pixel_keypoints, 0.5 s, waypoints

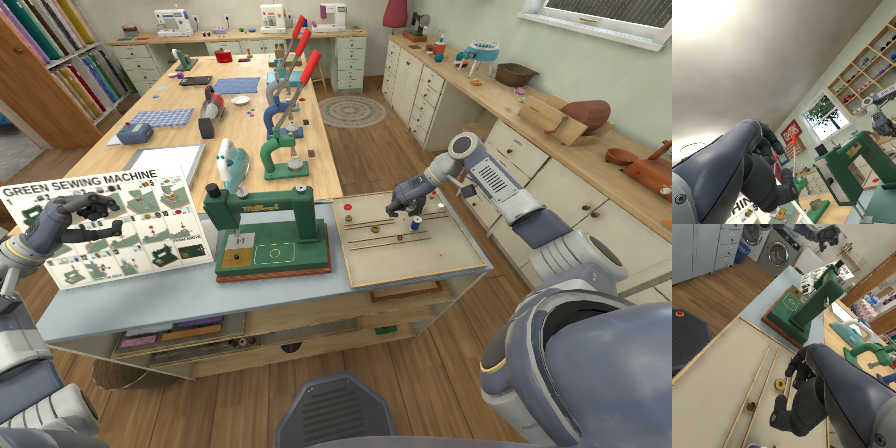R 200 -22 675, -1 65 76, -100 7 -7, 16, tips 17 25 107, 17 69 108, 6 43 74, -10 41 66, -22 39 59. L -452 -21 476, 68 -20 70, -29 81 51, 12, tips 17 -28 106, 17 -66 108, 6 -43 74, -10 -40 66, -21 -39 59. Base. Head -11 50. Camera 624, 0 -64 -77

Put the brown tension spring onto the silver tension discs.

R574473608571510596558513594t500500500i500500500m500500500r500500500l500500500 L196501500t500500500i500500500m500499499r500500500l500500499 B500500500
